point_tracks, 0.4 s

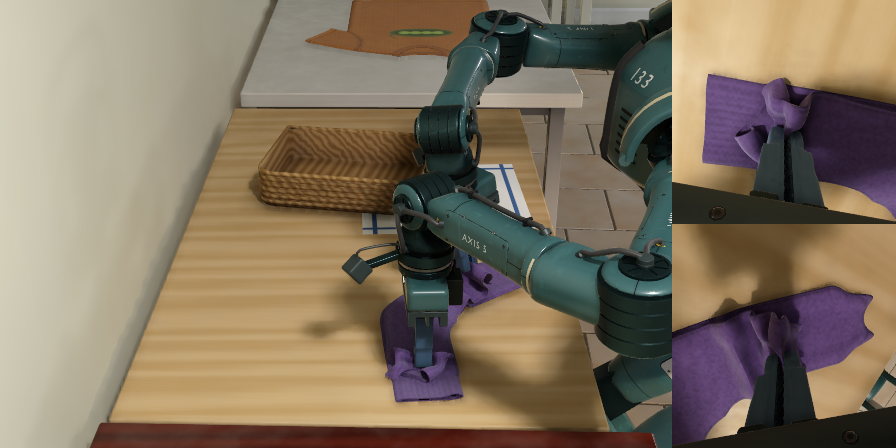R 180 49 1501, 20 81 54, 78 -47 42, 3. L 107 161 1340, 2 90 44, -1 -44 90, 3. Base. Camera 758, -2 -90 -44
0: (452.7, 186.1, 1.436)
1: (458.9, 262.6, 1.496)
2: (471.2, 254.4, 1.506)
10: (423.6, 267.7, 1.287)
11: (421.1, 348.1, 1.351)
12: (422.6, 358.4, 1.330)
base: (0.000, 0.000, 0.000)

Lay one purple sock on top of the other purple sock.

0: (454.8, 181.7, 1.436)
1: (468.7, 253.3, 1.503)
2: (478.9, 245.2, 1.510)
10: (423.6, 267.7, 1.287)
11: (421.1, 348.8, 1.349)
12: (422.5, 357.7, 1.331)
